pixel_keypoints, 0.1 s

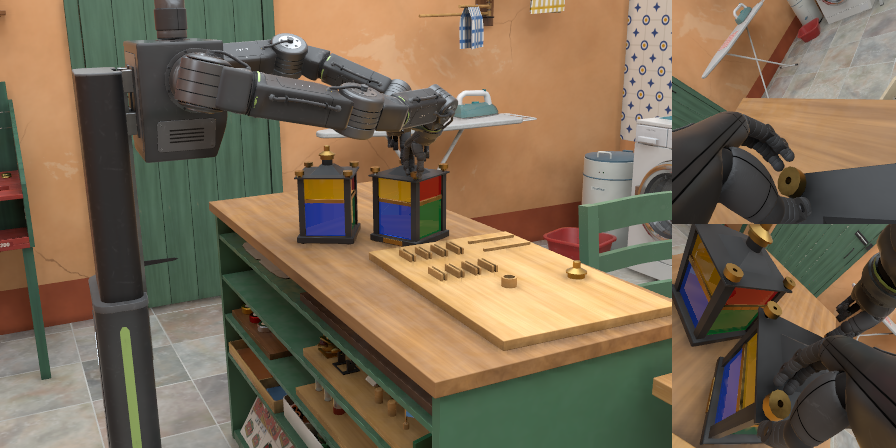R 193 -127 1862, 3 96 27, -34 -24 91, 34, tips 13 16 104, 20 63 105, 5 63 105, -8 34 56, -18 33 50. L 183 -173 2034, 3 96 26, -17 27 -95, 34, tips 13 -16 104, 20 -63 105, 5 -62 105, -8 -34 56, -18 -33 50. Base. Camera 572, -3 -96 -26

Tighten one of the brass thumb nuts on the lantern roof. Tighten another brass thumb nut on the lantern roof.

R577349500581425502573420498t500501500i500500500m500500500r500499500l500500500 L566336500566405502568401498t500500500l500500500 B500500500
